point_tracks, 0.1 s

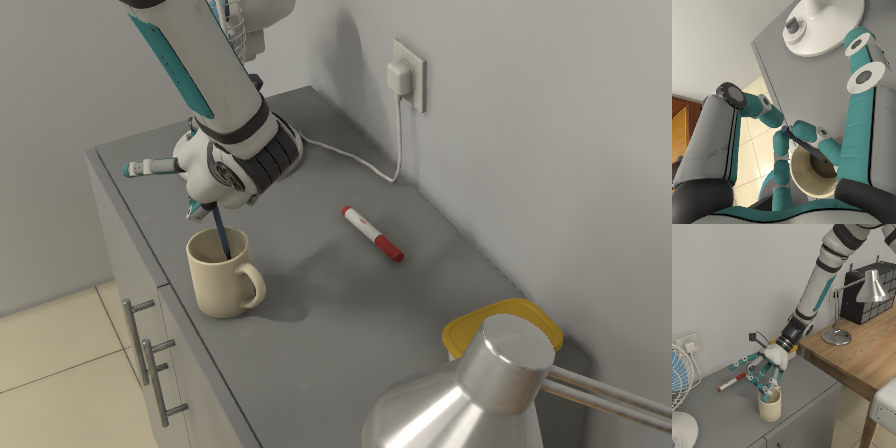R -166 -66 1219, -33 3 94, 30 95 7, 16, tips 0 -15 129, 89 -29 145, 12 11 131, -12 11 131, -89 -29 145. Camera 846, -5 -80 -60
0: (225.6, 162.5, 1.106)
1: (199.9, 157.8, 1.218)
2: (208.6, 184.9, 1.220)
3: (0.000, -0.015, 0.129)
4: (0.089, -0.029, 0.145)
5: (0.012, 0.011, 0.131)
6: (-0.012, 0.011, 0.131)
7: (-0.089, -0.029, 0.145)

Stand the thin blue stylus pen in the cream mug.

0: (229.8, 181.5, 1.116)
1: (205.8, 180.6, 1.228)
2: (210.9, 196.7, 1.229)
3: (0.000, -0.016, 0.130)
4: (0.090, -0.030, 0.145)
5: (0.007, 0.010, 0.129)
6: (-0.007, 0.010, 0.129)
